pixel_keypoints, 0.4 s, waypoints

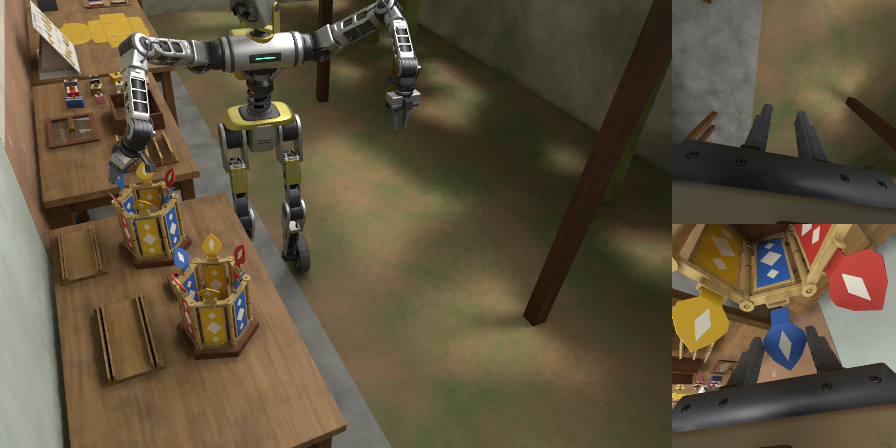R -678 -155 1643, -55 53 64, -31 58 -75, 53. L 224 -351 1861, -5 78 63, 91 -22 35, 30. Base. Camera 1233, 5 -77 -63

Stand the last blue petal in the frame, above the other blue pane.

R295390502290419499277434504 L566304500568349500556353500 B500500500
